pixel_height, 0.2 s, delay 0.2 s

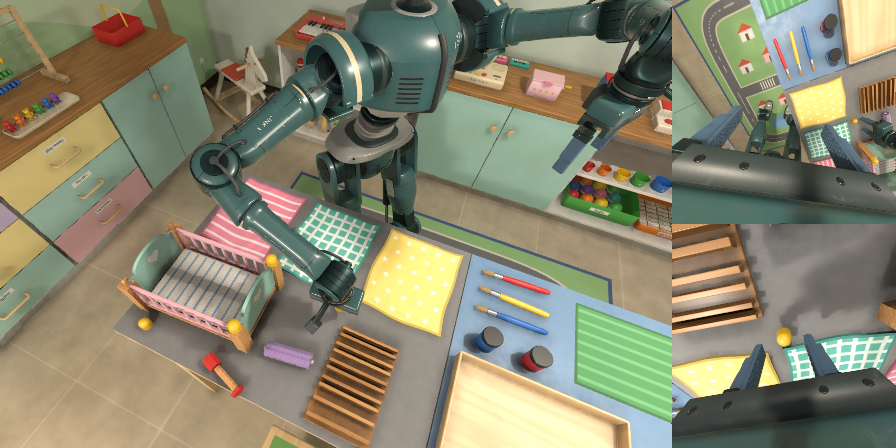R 33 783 331, 6 98 20, -94 -1 35, 55. L 465 416 475, 0 100 0, -84 0 -55, 110. Base. Camera 846, 3 81 59, 100 -4 0

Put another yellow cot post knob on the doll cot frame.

R339303025500500500490 L580153429 B500500500
